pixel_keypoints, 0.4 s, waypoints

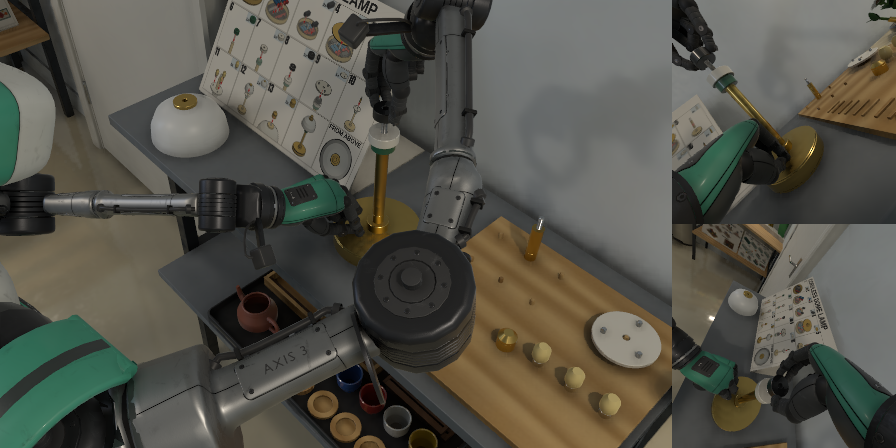R 68 -154 909, 0 71 70, -35 -66 67, 27, tips 15 26 124, 24 69 125, 6 67 125, -10 43 56, -22 42 51. L 23 15 1046, 47 47 75, -80 59 12, 0, tips 9 -54 119, 16 -58 127, 6 -44 70, -10 -42 61, -21 -40 56. Base. Camera 770, 1 -71 -71

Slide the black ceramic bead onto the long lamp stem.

R558211514557344518547324507t501511497i500494498m500495498r500500500l500500500 L478466517508533516520520516t506506504i502516495m500501500r500500499l500500500 B500500500
